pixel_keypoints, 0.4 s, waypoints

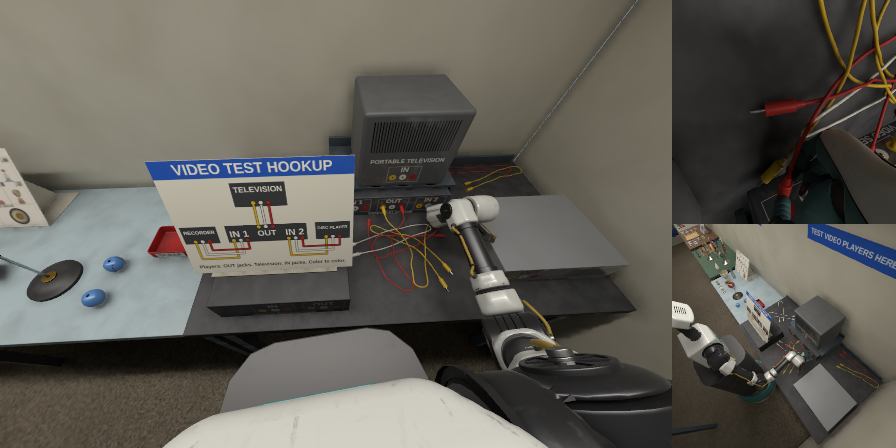R 377 -47 815, 33 -37 87, -71 50 49, 2, tips 18 34 106, 18 58 108, 7 44 66, -10 42 59, -22 41 53. Base. Head -9 52. Camera 661, 0 -60 -80

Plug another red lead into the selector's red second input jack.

R603499506603476506600479499t500502499i500496498m500500500r500500500l501499499 B500500500
